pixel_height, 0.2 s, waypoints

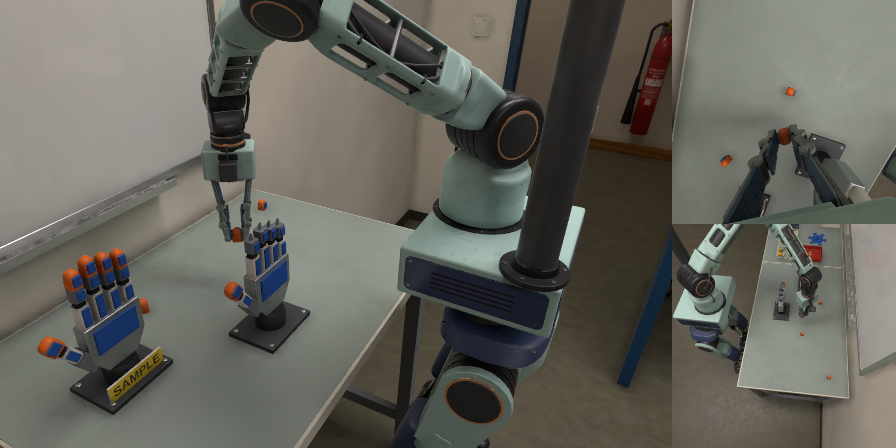R -198 511 901, -1 100 0, 99 1 11, 21. Base. Camera 644, 0 48 88, 100 -1 0

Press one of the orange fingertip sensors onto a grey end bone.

R243218163500464499479 B500499500
